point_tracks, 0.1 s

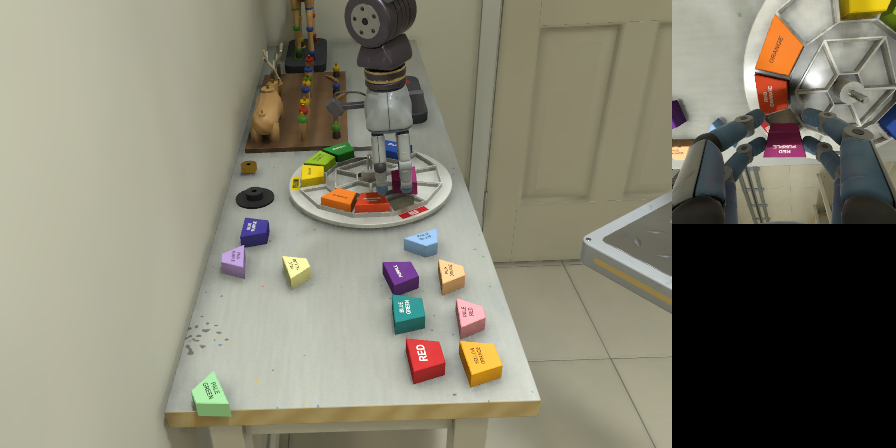R 90 -76 1016, 11 84 53, 3 -53 85, 40, tips 19 -28 146, 18 28 147, -18 29 147, -18 -29 147. Base. Camera 550, -5 -84 -54
0: (386.6, 102.9, 0.952)
1: (393.0, 184.0, 0.990)
2: (391.3, 166.1, 1.041)
3: (0.019, -0.028, 0.146)
4: (0.018, 0.028, 0.147)
5: (-0.018, 0.029, 0.147)
6: (-0.018, -0.029, 0.147)
base: (0.000, 0.000, 0.000)

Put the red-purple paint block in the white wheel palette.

0: (394.9, 98.2, 0.966)
1: (397.4, 178.9, 1.003)
2: (401.8, 161.4, 1.053)
3: (0.019, -0.028, 0.147)
5: (-0.018, 0.016, 0.144)
6: (-0.018, -0.017, 0.144)
